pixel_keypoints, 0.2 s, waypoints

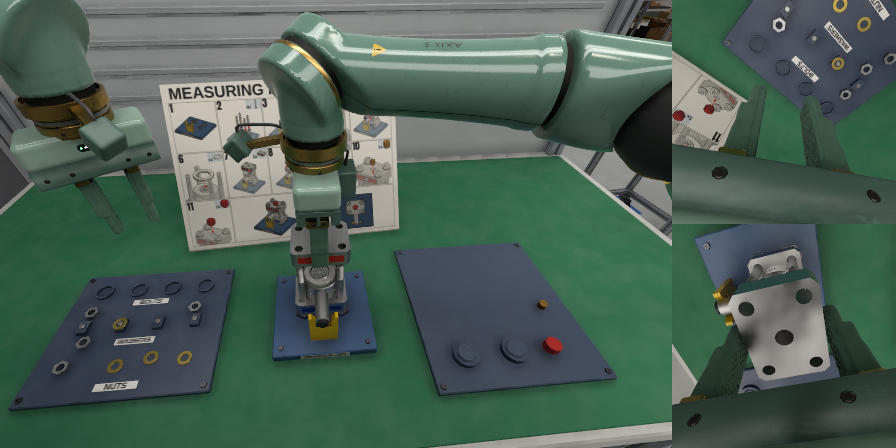R -23 21 417, 0 74 67, -9 -67 74, 60. L -256 -10 388, 0 74 67, -82 39 -43, 30. Base. Camera 434, 0 -75 -67

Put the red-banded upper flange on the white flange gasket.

R477408492483553502480498485 L247351500275499497319477499 B500500500
